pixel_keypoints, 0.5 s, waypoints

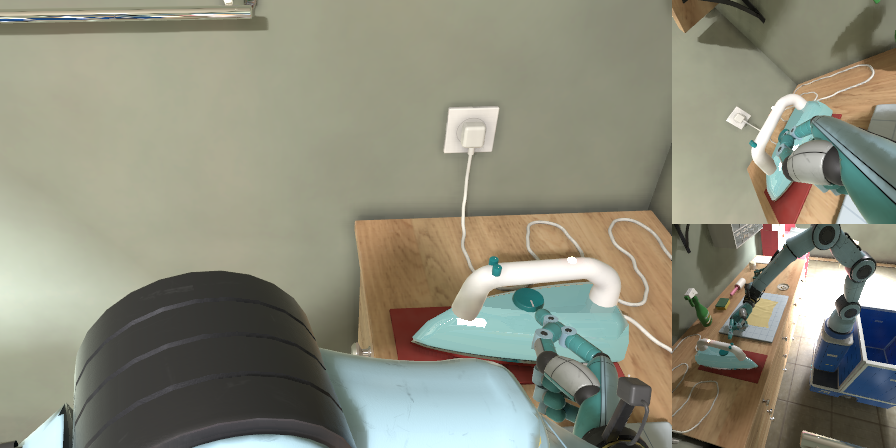R 206 145 751, -67 -28 69, 74 -19 64, 0, tips 39 93 112, 34 127 147, 6 48 76, -12 45 70, -26 44 65. Camera 680, 0 -80 -60

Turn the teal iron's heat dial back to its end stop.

R763737528664673525673665524t501499500i500505497m500500500r500500500l500500500
